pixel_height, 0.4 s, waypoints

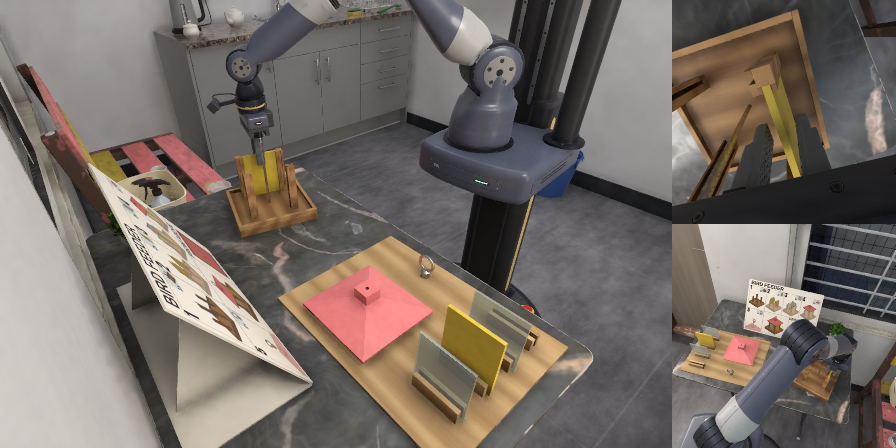R -207 421 914, 0 100 0, -38 0 92, 24. Base. Camera 545, -2 57 82, 100 4 0

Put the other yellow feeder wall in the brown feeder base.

R253115232500501500500 B500500500
